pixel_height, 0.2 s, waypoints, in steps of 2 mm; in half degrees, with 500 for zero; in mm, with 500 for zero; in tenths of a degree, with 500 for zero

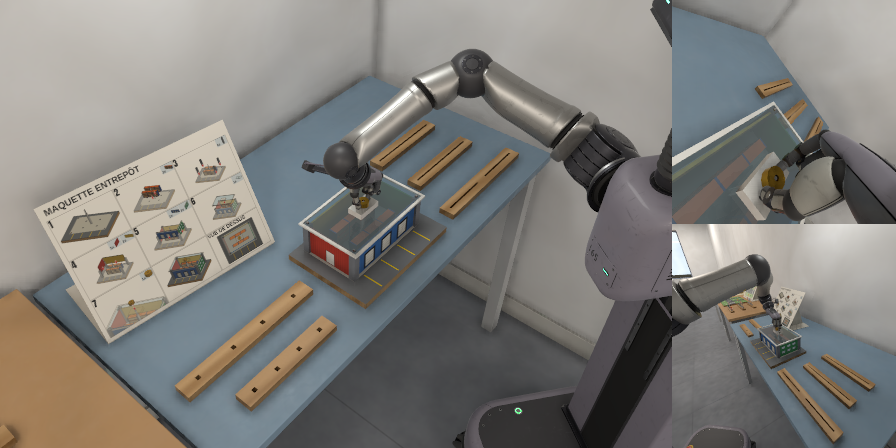R 50 942 1057, 0 100 0, 59 0 81, 13, tips 13 22 104, 12 57 105, 6 37 53, -8 36 47. Base. Camera 1809, -1 69 72, 100 1 0

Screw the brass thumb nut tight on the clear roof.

R363200433500388500508t499493500i500505500m500499504r500499504 B499500500
